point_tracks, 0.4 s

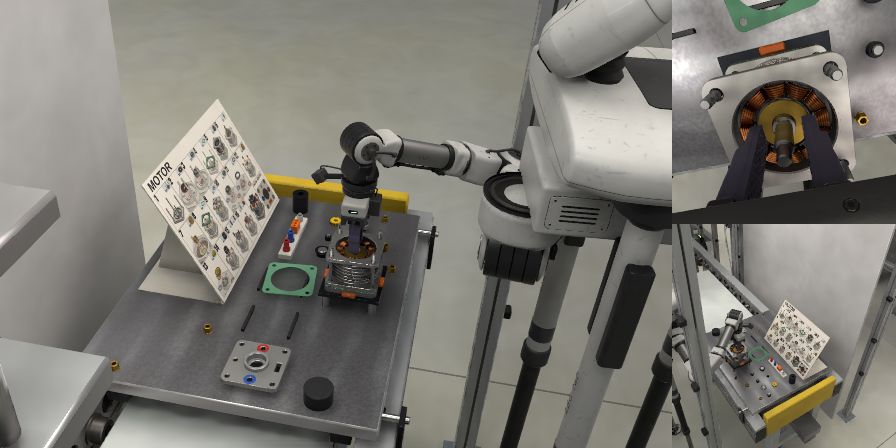R 40 36 1438, -3 83 55, 20 -54 82, 30. Base. Camera 965, 3 -83 -56
0: (357.7, 190.2, 1.372)
1: (352.4, 247.9, 1.418)
2: (356.8, 234.1, 1.459)
base: (0.000, 0.000, 0.000)

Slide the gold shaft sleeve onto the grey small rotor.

0: (361.6, 166.4, 1.354)
1: (355.7, 226.5, 1.397)
2: (360.7, 211.3, 1.444)
